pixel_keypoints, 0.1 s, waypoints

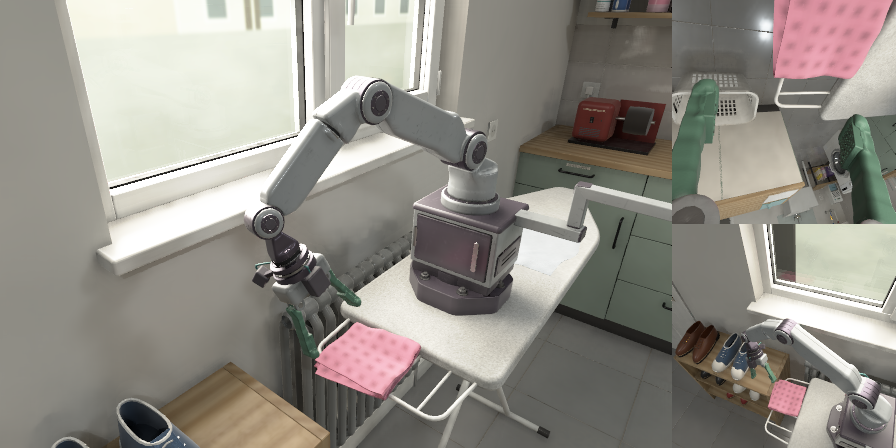R -7 165 757, 45 78 43, 60 -62 50, 100. Camera 1490, 0 -90 -43

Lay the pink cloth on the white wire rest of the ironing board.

done
